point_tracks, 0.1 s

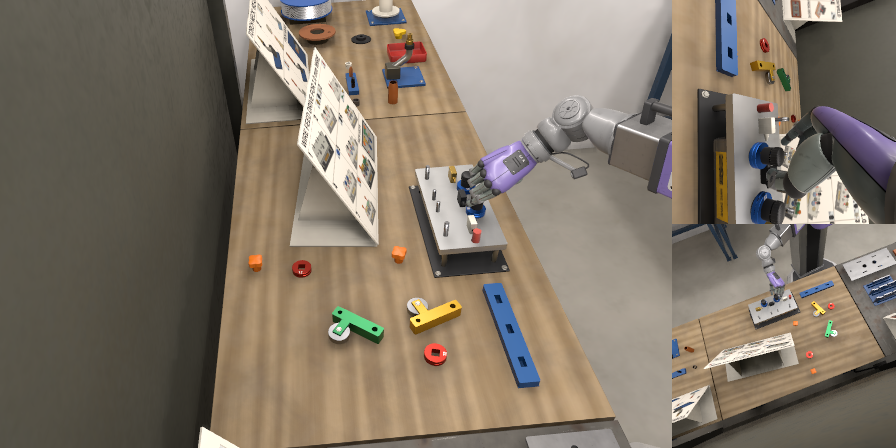R 291 -56 1120, -35 35 87, -74 46 -49, 21, tips 15 20 122, 16 75 123, 6 36 86, -8 31 78, -18 32 70. Base. Camera 834, -5 -74 -67
0: (516.2, 169.2, 1.016)
1: (484.7, 190.9, 1.130)
2: (472.3, 199.6, 1.110)
3: (0.015, 0.020, 0.122)
4: (0.016, 0.075, 0.123)
5: (0.006, 0.036, 0.086)
6: (-0.008, 0.031, 0.078)
7: (-0.018, 0.032, 0.070)
base: (0.000, 0.000, 0.000)

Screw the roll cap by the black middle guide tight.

0: (511.5, 166.7, 1.014)
1: (484.6, 190.9, 1.129)
2: (471.1, 198.8, 1.111)
4: (0.015, 0.074, 0.123)
6: (-0.008, 0.031, 0.077)
